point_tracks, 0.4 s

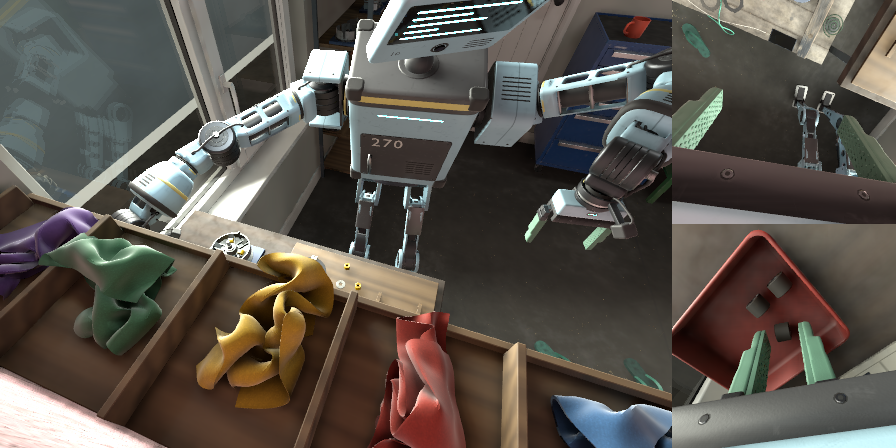R -511 141 972, 1 65 76, 64 58 -50, 28. L 481 33 705, 1 65 76, -98 -13 12, 110. Base. Camera 1685, -1 -65 -76
0: (144.4, 246.7, 0.880)
1: (159.6, 265.4, 0.984)
2: (165.8, 276.0, 0.960)
10: (591.6, 199.2, 0.613)
11: (526.8, 234.3, 0.713)
12: (591.2, 242.4, 0.697)
base: (0.000, 0.000, 0.000)

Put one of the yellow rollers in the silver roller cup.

0: (135.7, 226.6, 0.820)
1: (153.0, 249.7, 0.922)
2: (157.6, 261.2, 0.896)
10: (591.6, 199.0, 0.613)
11: (526.8, 234.1, 0.713)
12: (591.2, 242.2, 0.697)
